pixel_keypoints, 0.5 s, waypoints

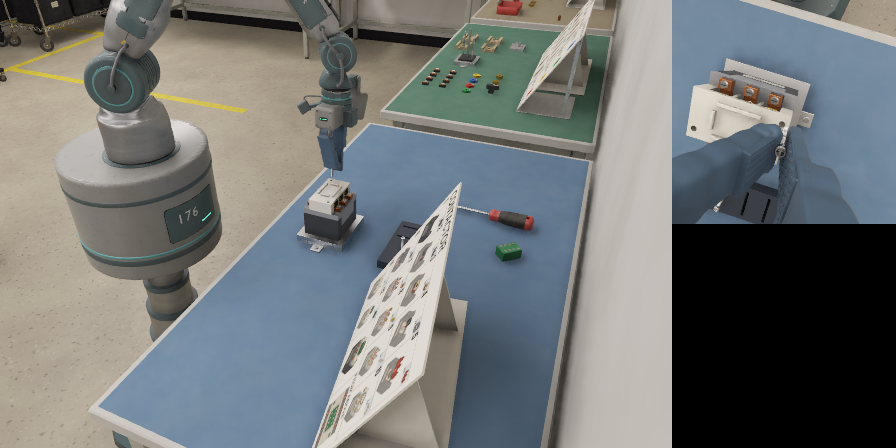R -3 -132 1216, -2 87 49, 43 -43 79, 4. Base. Camera 732, -2 -82 -57

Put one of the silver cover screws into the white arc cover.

R497336501496415502498412498 B500500500
